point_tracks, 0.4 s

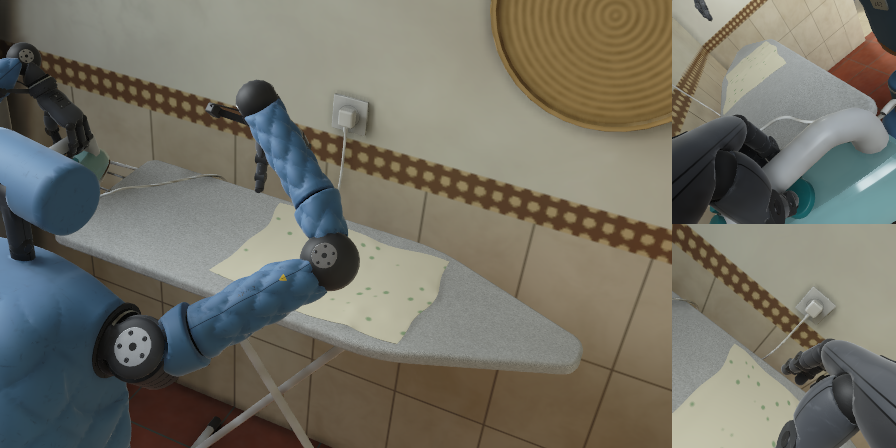R -116 -99 1551, -7 82 56, 42 -49 77, 96, tips 17 -13 122, 29 106 124, 6 107 125, -18 107 121. L -615 -167 1870, -7 83 56, -91 -29 31, 4, tips 16 -37 121, 25 -61 124, 6 -54 122, -14 -59 119. Camera 1930, 7 -82 -56
0: (276.1, 113.8, 1.484)
1: (259.1, 184.5, 1.506)
2: (288.2, 157.8, 1.595)
3: (0.017, -0.013, 0.122)
4: (0.029, 0.106, 0.124)
5: (0.006, 0.107, 0.125)
6: (-0.018, 0.107, 0.121)
10: (59.7, 102.4, 1.803)
11: (61.7, 148.7, 1.874)
12: (70.1, 151.4, 1.866)
13: (0.016, -0.037, 0.121)
14: (0.025, -0.061, 0.124)
15: (0.006, -0.054, 0.122)
16: (-0.014, -0.059, 0.119)

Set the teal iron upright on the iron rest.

0: (275.9, 113.8, 1.483)
1: (258.9, 184.4, 1.506)
2: (288.1, 157.7, 1.595)
10: (59.2, 102.0, 1.802)
11: (54.2, 145.9, 1.879)
12: (77.1, 153.4, 1.859)
13: (0.016, -0.015, 0.123)
14: (0.027, -0.083, 0.124)
15: (0.006, -0.078, 0.124)
16: (-0.015, -0.077, 0.120)
